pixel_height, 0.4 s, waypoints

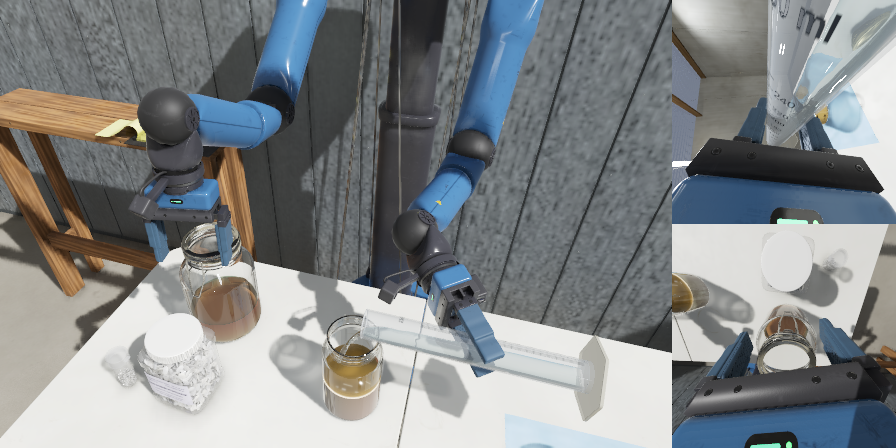R -226 476 534, -2 99 -11, -100 -1 7, 94. L 201 511 361, 32 23 -92, 8 96 27, 45. Camera 710, 0 62 79, 100 0 0

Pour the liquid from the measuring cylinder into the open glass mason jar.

R193252234 L485354205499500497490
